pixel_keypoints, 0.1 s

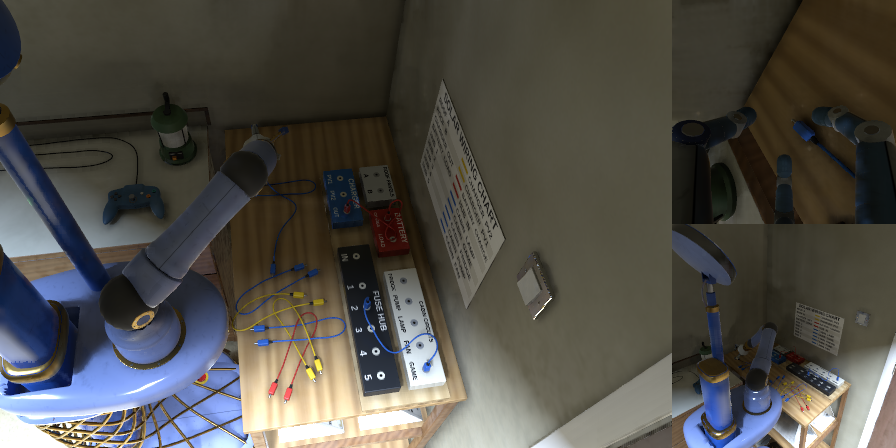R -239 -230 1670, -19 -20 96, 13 97 23, 65, tips 0 -40 147, 35 20 146, -35 21 147. Base. Camera 2098, 4 -56 -83

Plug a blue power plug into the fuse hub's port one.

R423391504419363503423410505t500500500i500500500m500500500 B500500500
